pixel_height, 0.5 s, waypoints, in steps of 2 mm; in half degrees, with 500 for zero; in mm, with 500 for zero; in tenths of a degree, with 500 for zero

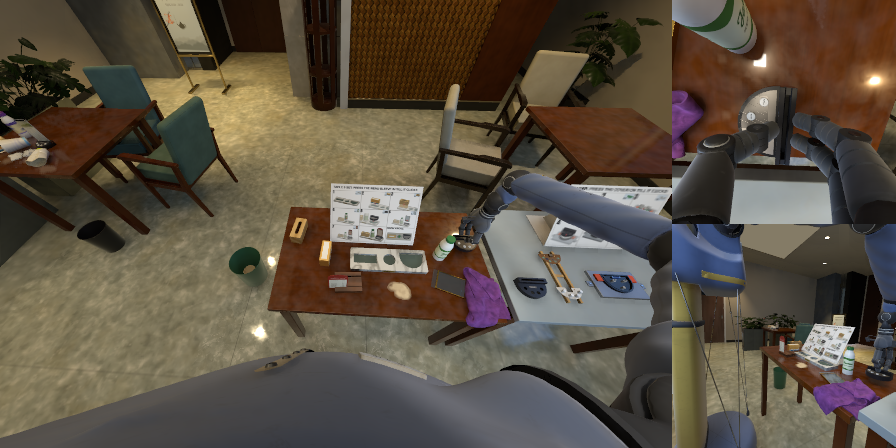R 625 909 597, 1 100 3, 4 -3 100, 15, tips 0 -18 176, 15 20 178, -15 19 178. Base. Camera 1741, 0 80 60, 100 1 0

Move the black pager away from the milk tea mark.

R464237411501500499485t500521490i500483494m500484494 B500500501
